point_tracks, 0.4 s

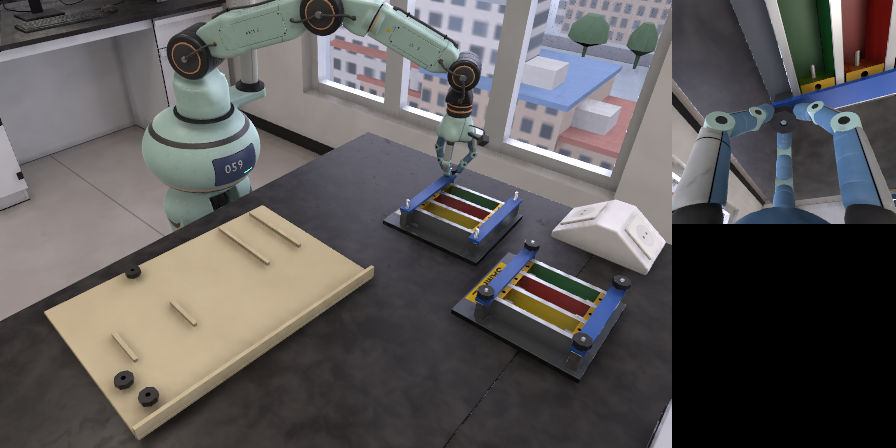R 293 -143 1324, 0 81 58, -100 2 -3, 25, tips 0 -20 146, 18 10 146, -17 11 146. Base. Camera 733, 0 -82 -58
0: (456.1, 123.7, 1.255)
1: (458.5, 167.0, 1.325)
2: (440.9, 167.3, 1.324)
3: (0.000, -0.020, 0.146)
4: (0.018, 0.010, 0.146)
5: (-0.017, 0.011, 0.146)
base: (0.000, 0.000, 0.000)

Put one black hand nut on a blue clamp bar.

0: (456.0, 123.6, 1.254)
1: (460.6, 167.5, 1.323)
2: (438.8, 166.8, 1.326)
3: (0.000, -0.027, 0.147)
4: (0.023, 0.013, 0.147)
5: (-0.022, 0.013, 0.147)
